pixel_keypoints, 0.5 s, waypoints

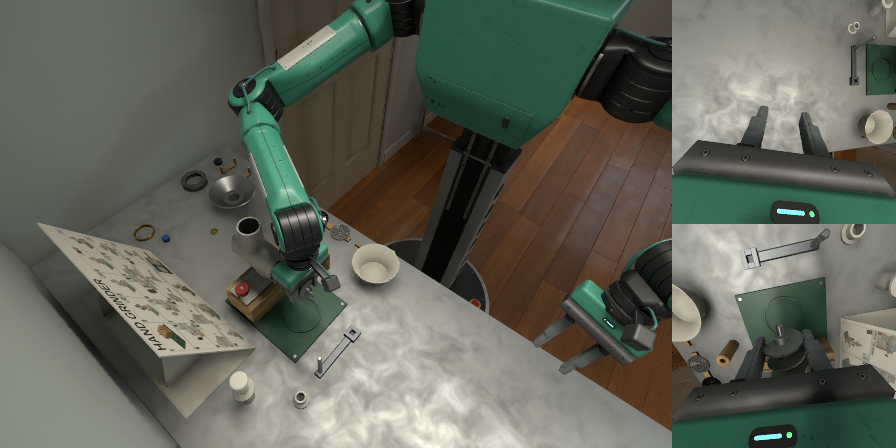R -69 138 806, -2 63 77, -64 59 -49, 47. L 353 208 615, -44 69 58, -61 -70 37, 41. Base. Camera 864, 2 -63 -77

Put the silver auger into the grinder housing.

R458540507470575503453602509 L780629500 B500499500
